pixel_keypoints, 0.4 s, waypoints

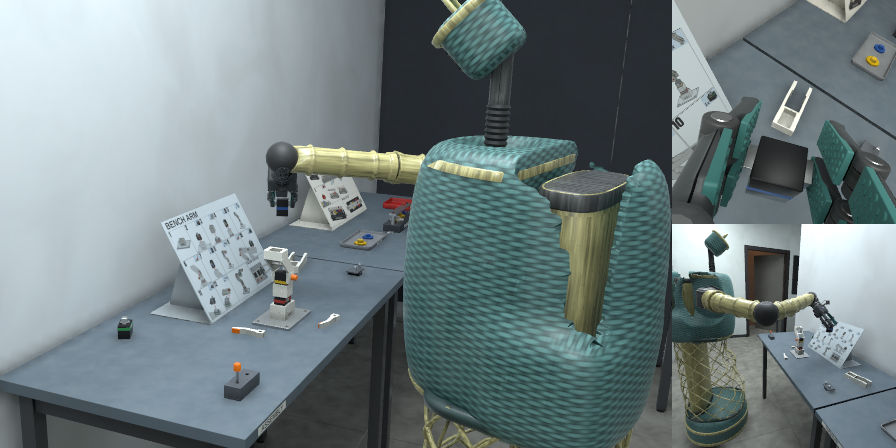R -157 -79 2188, -5 42 90, 100 3 4, 45. Base. Camera 764, 3 -97 -25

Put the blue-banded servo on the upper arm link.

R437434426436464432455466425 B500500500
